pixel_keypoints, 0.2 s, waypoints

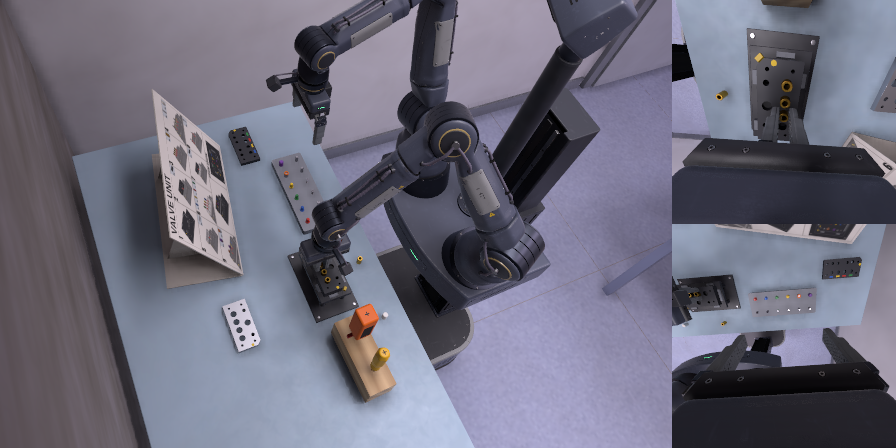R -68 -244 1318, -12 49 86, -41 -82 40, 110. L -37 101 1388, -12 49 87, -91 30 -29, 13. Base. Camera 1349, 12 -49 -86

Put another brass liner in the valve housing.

R475291500481376500460315500 L489526500476563498492555501 B500500500
